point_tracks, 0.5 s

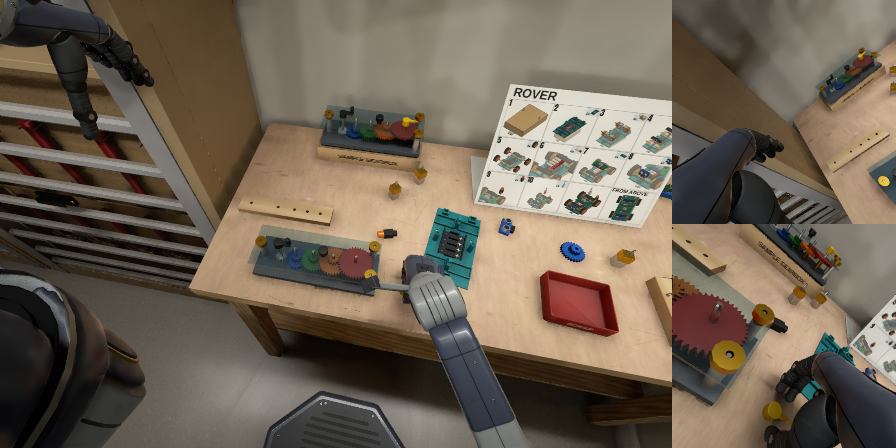R 159 142 707, 0 57 82, 21 -80 56, 36, tips 15 22 124, 23 74 125, 6 71 125, -10 40 65, -21 39 60. L -287 -161 418, 0 57 82, -21 80 -56, 96, tips 15 12 123, 21 -106 124, 4 -106 125, -13 -107 122, -28 -104 102. Base. Head 12 55. Camera 685, 0 -57 -82
0: (418.0, 261.3, 0.608)
1: (405.5, 298.4, 0.692)
2: (407.5, 275.3, 0.723)
3: (0.015, 0.022, 0.124)
4: (0.023, 0.074, 0.125)
5: (0.006, 0.071, 0.125)
6: (-0.010, 0.040, 0.065)
7: (-0.021, 0.039, 0.060)
10: (50.6, -5.3, 0.320)
11: (89.2, 128.5, 0.386)
12: (141.7, 76.8, 0.451)
13: (0.015, 0.012, 0.123)
14: (0.021, -0.106, 0.124)
15: (0.004, -0.106, 0.125)
16: (-0.013, -0.107, 0.122)
17: (-0.028, -0.104, 0.102)
base: (0.000, 0.000, 0.000)
head: (0.209, 0.961)

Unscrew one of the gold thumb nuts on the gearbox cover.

0: (418.5, 245.2, 0.559)
1: (403.0, 288.1, 0.641)
2: (409.1, 262.1, 0.675)
3: (0.015, 0.019, 0.124)
4: (0.023, 0.075, 0.126)
5: (0.006, 0.075, 0.125)
6: (-0.010, 0.040, 0.067)
7: (-0.021, 0.039, 0.059)
10: (49.6, -5.4, 0.319)
11: (88.5, 128.7, 0.385)
12: (141.2, 76.8, 0.450)
head: (0.208, 0.959)
